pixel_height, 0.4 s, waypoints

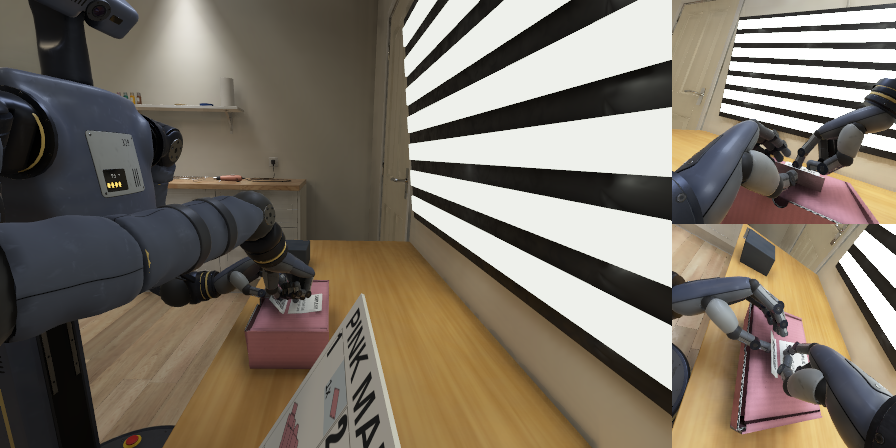R -95 290 538, -3 100 -5, 46 6 89, 0, tips 33 78 95, 29 111 121, 5 41 64, -10 38 58, -22 37 54. L -121 271 612, 87 27 -40, -48 63 -62, 20, tips 16 -28 125, 20 -64 125, 4 -63 125, -12 -64 122, -28 -66 109. Base. Camera 376, 0 22 98, 100 -2 0

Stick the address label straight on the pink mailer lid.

R281315078497500502500t500499500i500498501m500500500r500500500l500500500 L276285103500500500498t499498500i500499500m500500500r500500500l500500499 B500500500
